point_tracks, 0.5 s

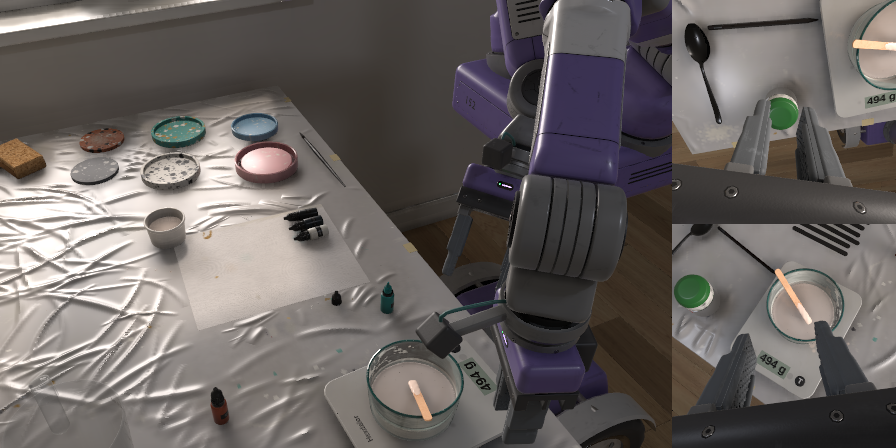R 166 60 751, -32 95 3, -91 -31 27, 53. L 166 178 590, 1 79 62, -2 -62 79, 26. Camera 704, -1 -79 -62
0: (507.9, 177.3, 0.748)
1: (505.1, 283.9, 0.741)
2: (445.4, 263.3, 0.761)
10: (537.3, 325.5, 0.516)
11: (508.0, 393.7, 0.608)
12: (520.0, 435.6, 0.572)

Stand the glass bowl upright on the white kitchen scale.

0: (511.5, 155.8, 0.756)
1: (510.6, 261.7, 0.749)
2: (447.6, 240.5, 0.770)
10: (537.5, 325.5, 0.516)
11: (508.2, 393.9, 0.608)
12: (520.2, 435.8, 0.572)
